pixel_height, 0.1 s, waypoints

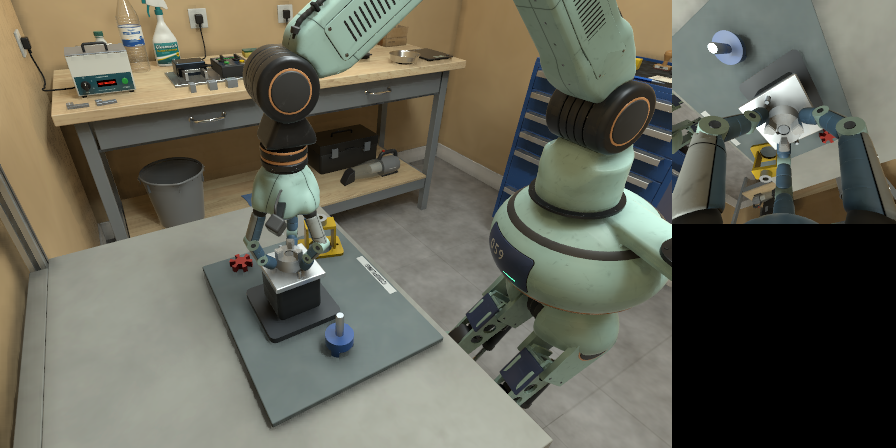R -64 377 469, -1 100 0, -85 -1 52, 38, tips 0 -28 146, 24 14 146, -22 13 146. Base. Camera 497, 1 56 83, 100 -2 0

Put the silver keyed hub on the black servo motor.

R288245136500500500524t500488500i511505500m488507500 B500500500
